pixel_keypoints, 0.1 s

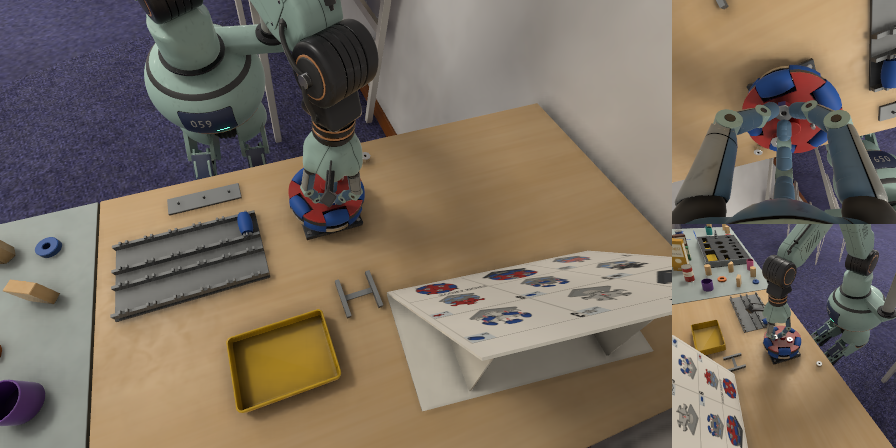R -8 -55 579, -3 50 87, -83 -49 26, 14, tips 0 -15 147, 13 8 146, -12 7 146. Base. Camera 572, 3 -50 -86

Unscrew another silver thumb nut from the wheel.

R496388510505460512484452504t500500500i500500501m500500501 B500500500
